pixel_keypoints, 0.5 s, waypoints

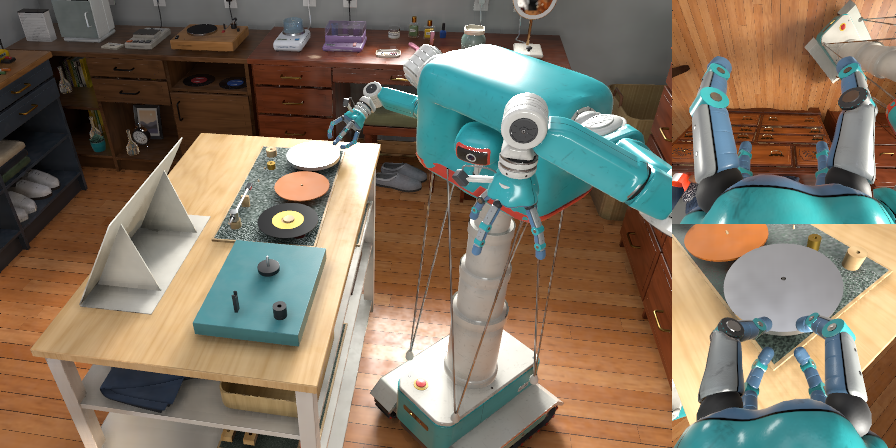R 3 -287 2084, -62 77 -14, -17 4 99, 39, tips 0 -26 123, 26 0 123, 0 26 123, -26 0 123. L 296 15 1050, 3 81 58, -60 -45 66, 126, tips 0 73 123, 73 0 123, 0 -73 123, -73 0 123. Base. Camera 1026, -3 -81 -58

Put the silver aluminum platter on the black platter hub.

R517343499498379497495384502t500499500i500500501m500500501r500500501 L678423500 B500500500
